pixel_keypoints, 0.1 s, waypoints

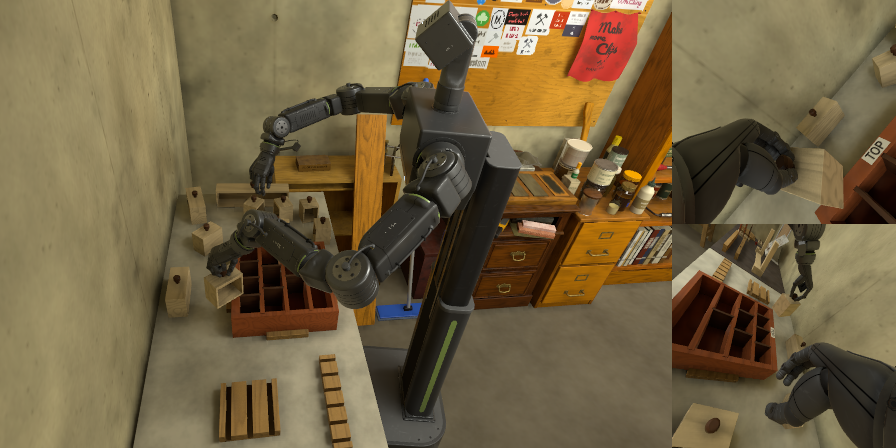R -230 -114 1487, -9 79 61, -38 53 -76, 30, tips 13 18 105, 20 61 105, 5 61 105, -8 34 55, -18 33 50. L -292 126 1202, -9 79 60, 100 7 5, 8, tips 13 -30 104, 20 -51 105, 5 -51 105, -9 -36 47, -18 -35 43. Base. Camera 1068, 9 -79 -61

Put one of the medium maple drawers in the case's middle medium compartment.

R428398500433440502424453498t500499500m501500500r500500499l500500500 L403505529408559524402555531t501485494i499508497m500508497r501501501l501501501 B500500500
